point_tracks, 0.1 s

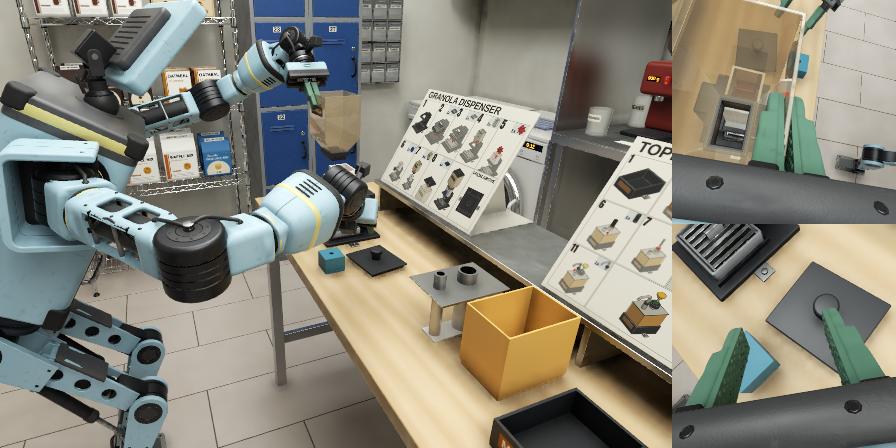R 45 6 1011, 16 33 93, 98 9 -20, 58. L -52 -314 1157, 28 89 -35, -92 15 -36, 3. Base. Camera 542, 0 -91 -41
0: (348.0, 206.2, 0.899)
1: (338.2, 224.0, 1.018)
2: (371.7, 227.0, 1.003)
10: (303.0, 67.2, 1.199)
11: (310.8, 102.9, 1.153)
12: (319.0, 102.4, 1.161)
base: (0.000, 0.000, 0.000)

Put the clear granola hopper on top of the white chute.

0: (353.1, 209.8, 0.892)
1: (340.4, 227.6, 1.011)
2: (374.5, 229.9, 0.999)
10: (302.7, 67.1, 1.200)
11: (311.1, 102.7, 1.154)
12: (318.3, 102.2, 1.161)
